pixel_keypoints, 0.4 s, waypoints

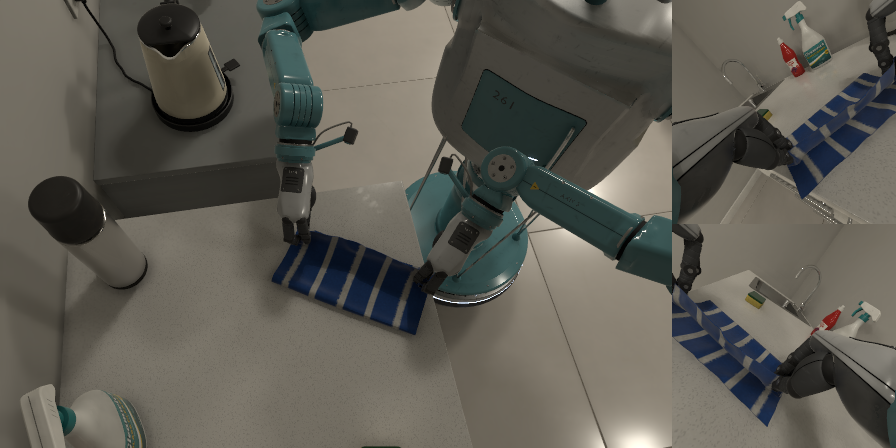R -56 22 872, 5 67 74, -20 73 -65, 0, tips 14 41 125, 21 48 125, 3 47 126. L 146 90 845, -27 55 79, 44 -66 61, 0, tips 12 -47 124, 22 -50 126, 3 -50 126. Camera 1749, 3 -43 -90

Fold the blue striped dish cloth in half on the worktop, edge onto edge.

R463439531471506528469519528t506540476i496472485m502486491 L617518533588566529584578529t508463478i495528484m502514491
